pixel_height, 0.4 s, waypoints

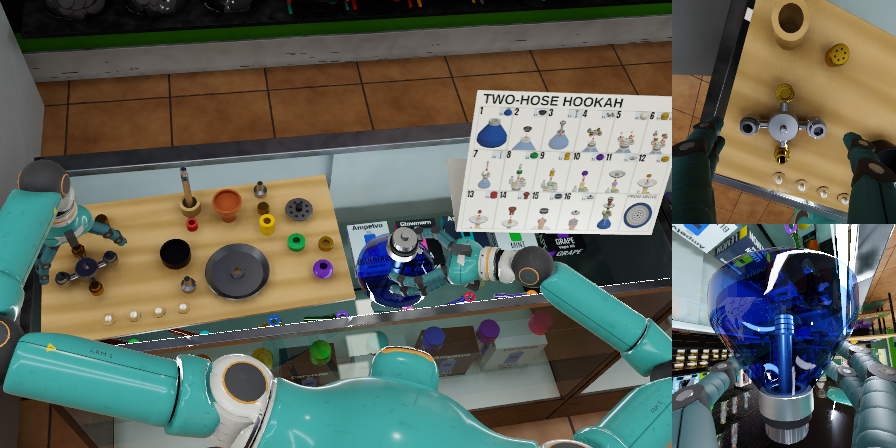R 210 1104 634, -86 42 29, -31 2 -95, 93, tips 0 -53 146, 12 63 147, -12 50 147. L -389 1122 621, 0 100 1, 86 0 51, 126, tips 0 75 145, 12 -74 147, -12 -74 147. Base. Camera 1190, 6 84 54, 100 -7 0

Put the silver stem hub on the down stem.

R404258078499499499485t500519500i500486502m500485500 L086264037500500500489t500488500i500512500m500512500 B500500500
